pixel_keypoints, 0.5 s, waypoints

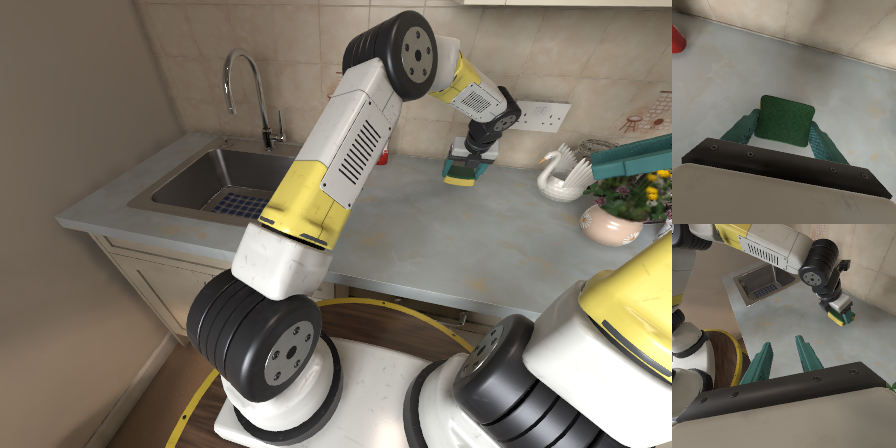R 449 -101 459, -68 13 72, 56 -54 63, 40. L 384 -156 838, 12 36 93, 97 16 -18, 79. Head 14 41. Camera 1409, 0 -75 -66

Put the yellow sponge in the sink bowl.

R871373500 L613368437614409454584407440
